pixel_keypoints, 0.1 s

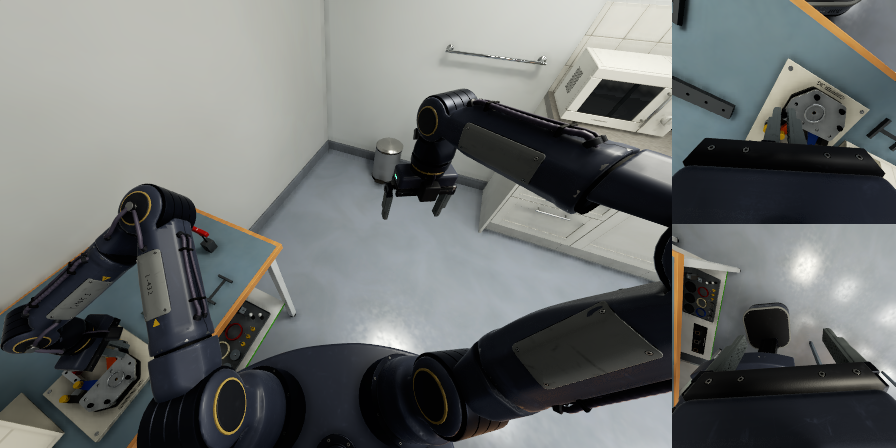R 173 -28 541, 0 63 78, 100 -6 5, 110. L -559 328 611, 0 62 79, -1 79 -62, 8. Base. Camera 774, 0 -63 -78

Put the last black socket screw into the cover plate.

R589417500 L244685493282707497285693489
